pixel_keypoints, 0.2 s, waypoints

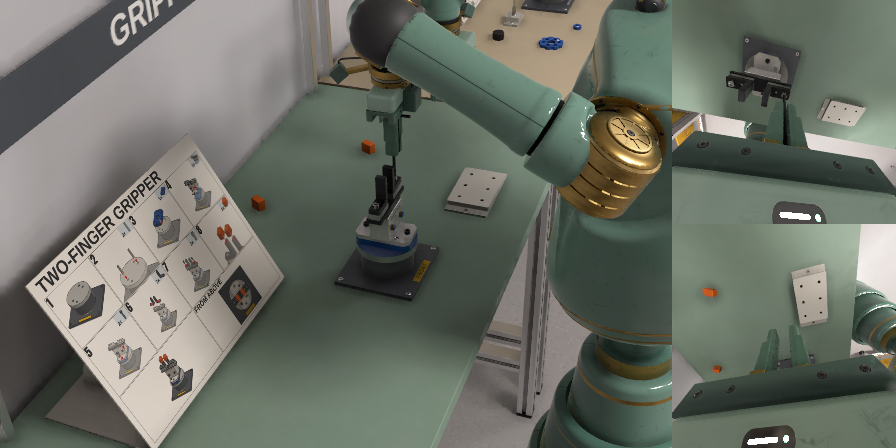R 194 -238 1829, 6 81 58, 92 18 -35, 16. L 95 -128 1642, 6 81 58, 38 -55 74, 4. Base. Camera 1923, -6 -81 -58

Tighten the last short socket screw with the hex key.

R604215500 L554288501559380500554389502 B500500500
